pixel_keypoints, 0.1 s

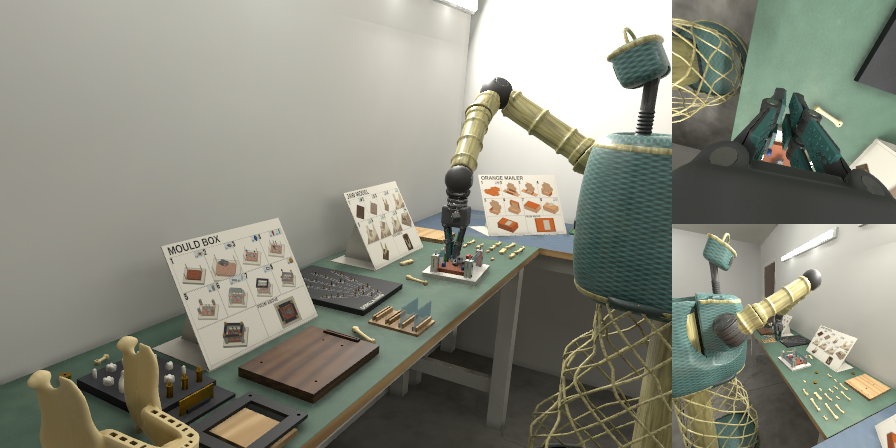R 374 86 1857, -3 97 23, -88 -14 46, 8. Base. Camera 1487, 4 -97 -22

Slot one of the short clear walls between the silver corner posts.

R612488476615546474603543477 B500500500
